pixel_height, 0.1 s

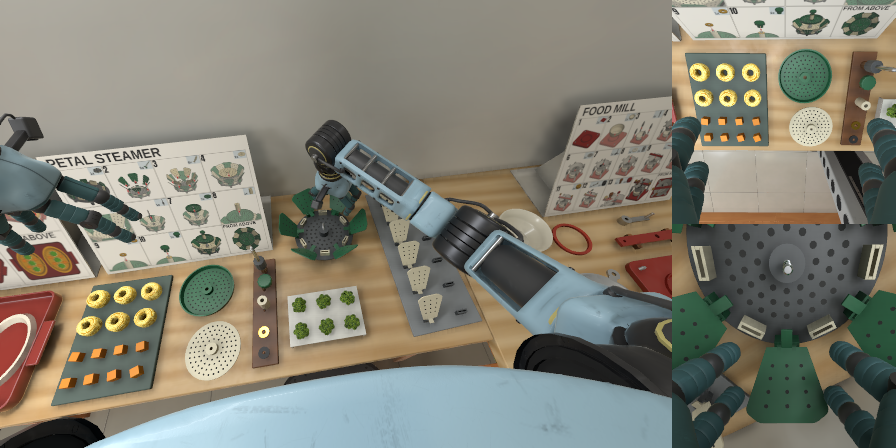R 1 554 427, 7 99 14, -90 0 44, 61, tips 18 -38 131, 19 40 131, -19 38 131, -19 -38 131. L -365 317 192, 0 100 0, 99 0 15, 112, tips 19 66 131, 19 -66 131, -19 -66 131, -19 66 131. Base. Head -9 57. Camera 638, 0 84 54, 100 0 0

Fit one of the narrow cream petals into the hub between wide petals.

R343191117497487502499t500500500i500498500m500500500r500500500 L078229322500500500500 B500500500 E500500
